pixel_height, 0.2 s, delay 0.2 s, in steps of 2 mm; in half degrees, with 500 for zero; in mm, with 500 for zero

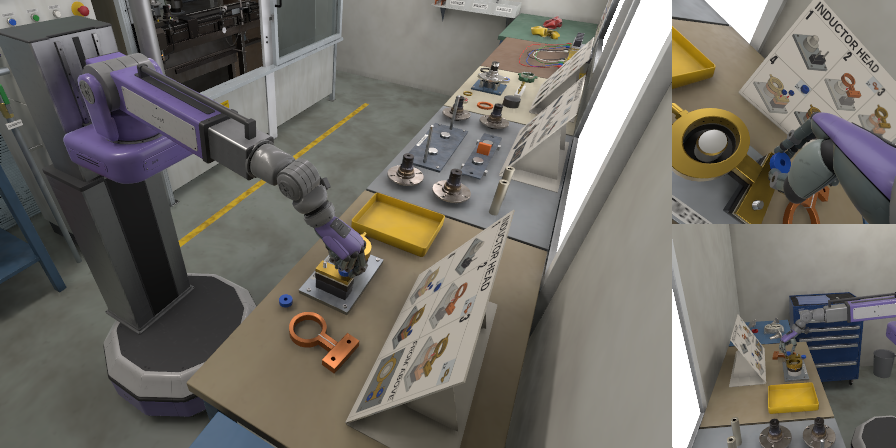R 48 639 647, -2 100 0, 90 1 -43, 20, tips 16 30 121, 24 63 123, 6 66 122, -8 28 66, -17 30 58. Camera 1594, 3 62 78, 100 -4 0

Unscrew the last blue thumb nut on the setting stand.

R345267478502388498485t499515495i498488497m500493498r500500497l501501499
